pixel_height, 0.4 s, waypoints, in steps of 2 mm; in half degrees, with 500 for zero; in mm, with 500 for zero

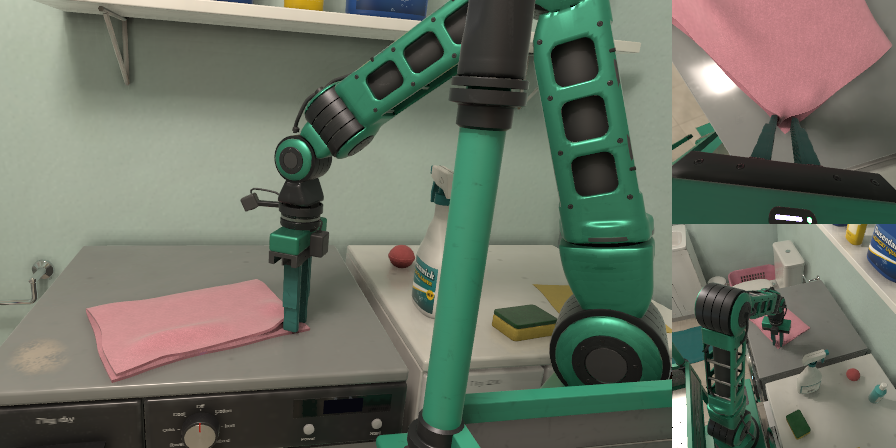R -42 395 761, 0 100 0, 32 0 95, 25. Camera 1266, 2 28 96, 100 -7 0

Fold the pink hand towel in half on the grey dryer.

R294318436500500500493
